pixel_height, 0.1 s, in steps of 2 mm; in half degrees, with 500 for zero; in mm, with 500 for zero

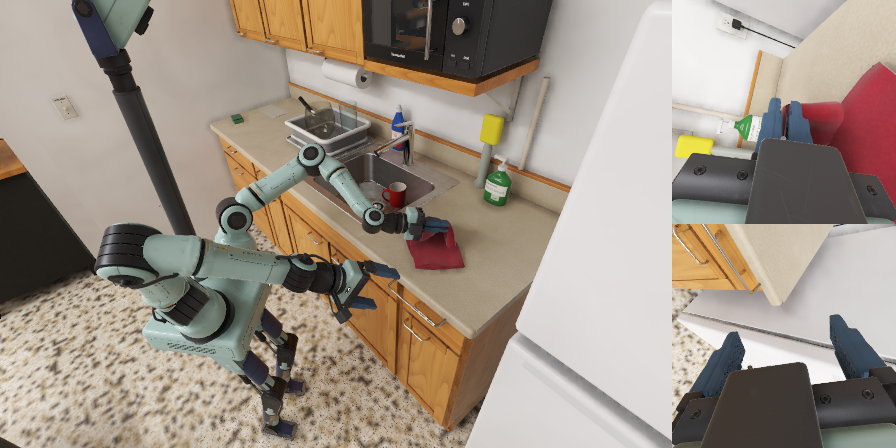R 49 636 526, 79 57 22, 55 -82 16, 94. L 273 700 816, 98 17 -1, -17 97 -20, 9. Camera 1706, -6 63 78, 100 10 0

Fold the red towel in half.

R381288535 L449235493510502501491
